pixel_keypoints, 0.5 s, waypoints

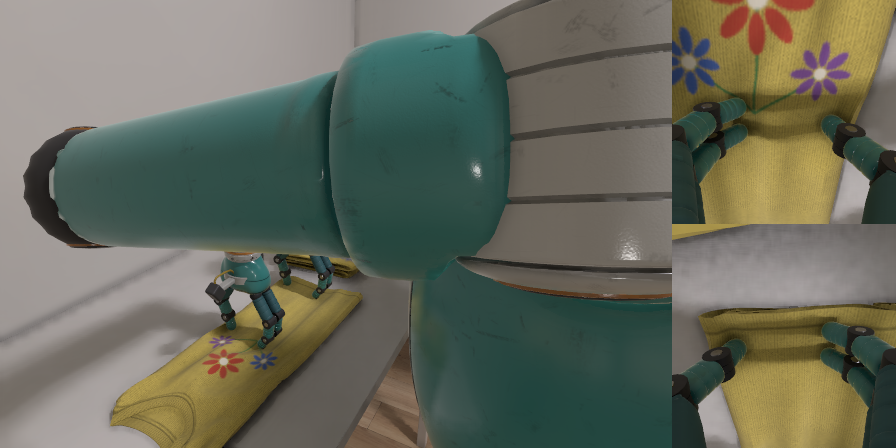R -69 126 847, -3 92 39, 88 21 -42, 60, tips 0 -39 145, 12 38 146, -12 38 146. L -153 184 703, -3 92 39, -88 -21 43, 60, tips 0 39 145, 12 -38 146, -12 -38 146. Base. Camera 1229, -1 -93 -37

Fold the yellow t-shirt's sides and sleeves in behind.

R469512496453582498487599494t500498500i500504501m500504501 L412568495398647497435671494t500501500i500497501m500496501 B500500500
